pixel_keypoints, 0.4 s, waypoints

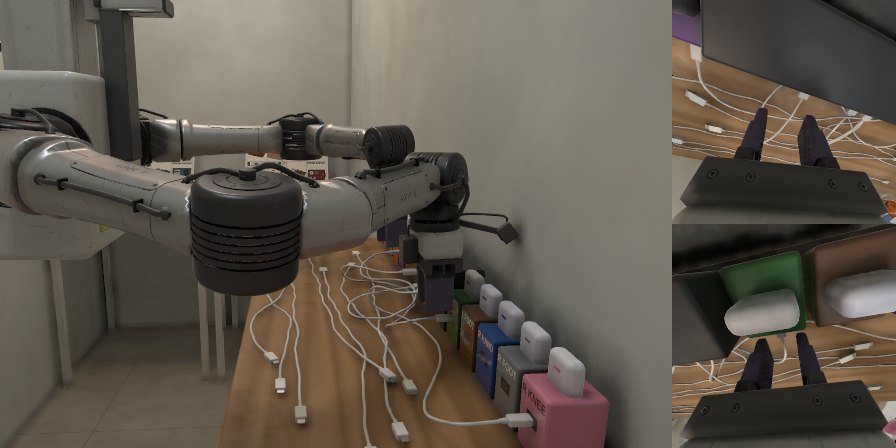R 143 106 765, 5 98 21, 8 20 -98, 31. L 105 25 1005, 5 97 22, 25 20 -95, 40. Base. Camera 333, 1 -98 -21

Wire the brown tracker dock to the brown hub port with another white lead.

R582463459585581463580600452 L523412566533503577516497557 B500500500
